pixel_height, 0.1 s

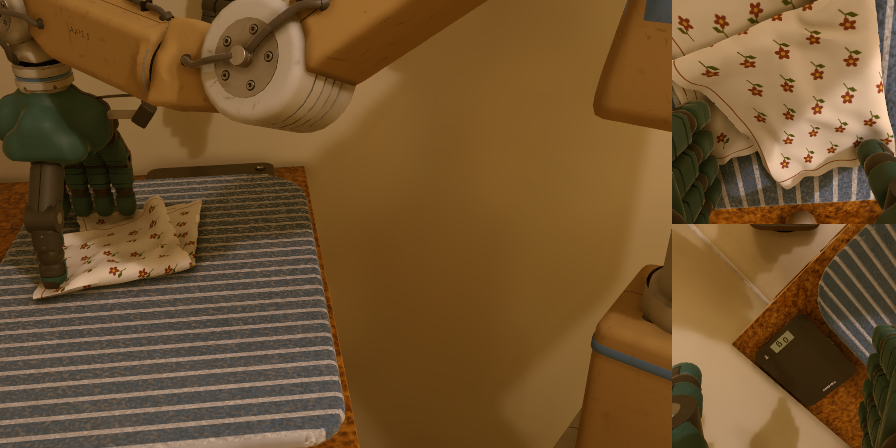R -94 249 1073, 0 100 0, -62 0 -78, 156, tips 0 -96 181, 43 93 184, 14 93 184, -14 93 184, -43 93 184. L -320 404 769, -1 100 2, 2 2 -100, 139, tips 0 86 179, 43 -79 183, 14 -79 183, -14 -79 183, -43 -79 183. Camera 515, -1 46 89, 100 1 0

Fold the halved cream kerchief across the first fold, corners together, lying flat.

R273037266500500500500 L073215126501500501499t500496502i500502501m500502501r500504500l500504500
